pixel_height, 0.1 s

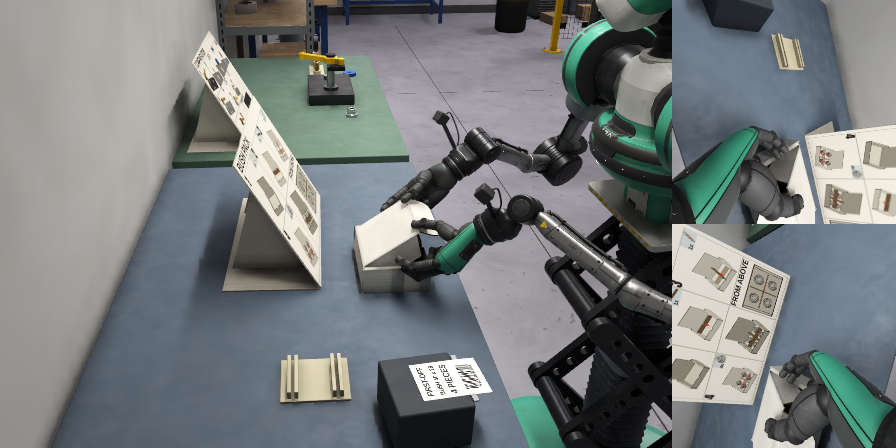R 123 611 1247, -66 22 -72, -43 68 60, 59, tips 15 9 124, 24 84 125, 6 83 125, -10 40 66, -21 39 60. L 135 613 1086, -72 18 66, 37 -71 60, 59, tips 16 -9 124, 23 -83 125, 6 -83 125, -10 -41 65, -21 -39 59. Base. Camera 717, 0 47 89, 100 1 0

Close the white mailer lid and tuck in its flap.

R395201113503497500512t500492500i500509500m500509500l500500500 L410243104500500500501t499500500i500501500m500500500r500500500l500500500 B500500500
